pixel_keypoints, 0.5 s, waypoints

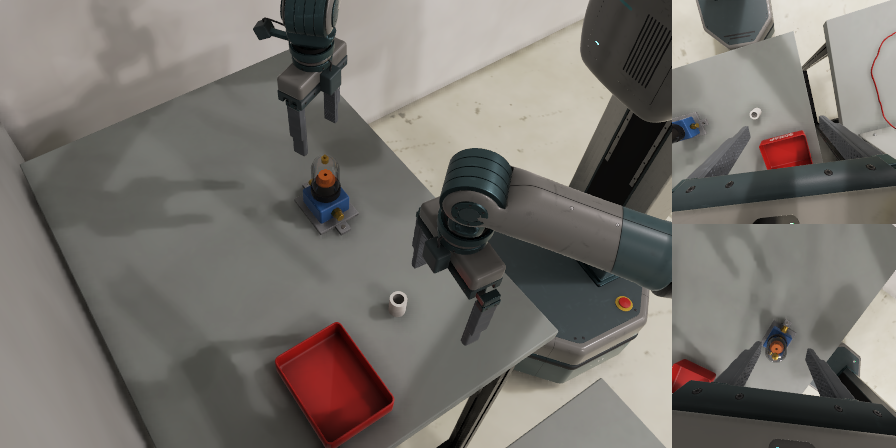R -35 -165 1139, 1 56 83, 56 -69 46, 82. L 158 105 932, 0 56 83, 44 74 -51, 128. Camera 1041, 0 -57 -82

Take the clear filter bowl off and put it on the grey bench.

R486315500471415499504361500 L619541500
